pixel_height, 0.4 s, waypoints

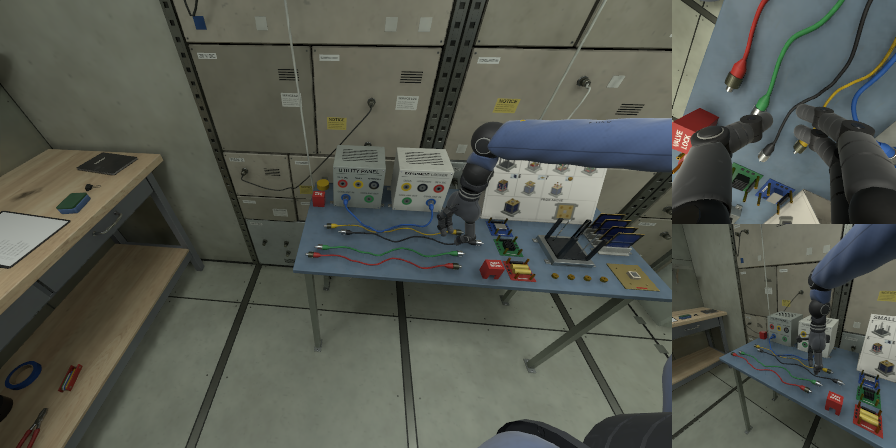R 403 688 652, 3 100 2, -42 0 91, 29, tips 0 -26 177, 15 25 178, -15 25 178. Base. Camera 757, 0 70 72, 100 1 0

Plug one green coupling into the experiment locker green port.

R456246047500545502501t500500500i500501500m500501500 B500500500
